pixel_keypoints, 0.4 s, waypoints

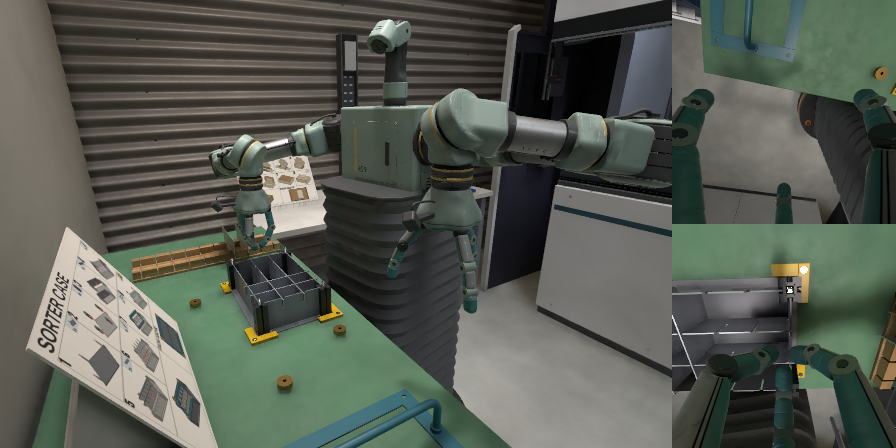R -215 52 979, 1 95 31, 5 -31 95, 13, tips 0 -15 147, 13 7 146, -13 7 146. L 173 85 586, 2 95 32, -94 -9 33, 142, tips 0 82 147, 71 -41 147, -71 -41 147. Base. Camera 472, -3 -95 -32

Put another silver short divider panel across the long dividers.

R400450597401512602407507589i500500500m500500500 L611470501 B500500500
